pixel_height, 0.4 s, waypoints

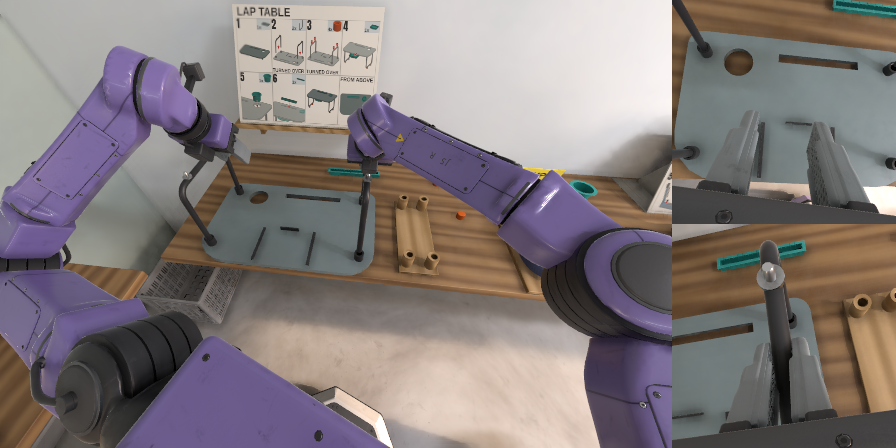R 80 355 503, 8 78 63, 99 0 -12, 15. L -217 295 449, 12 82 56, 98 0 -21, 40. Base. Head 27 49. Camera 617, 0 76 65, 100 0 0

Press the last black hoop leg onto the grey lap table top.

R367167248500499500485 L233153322
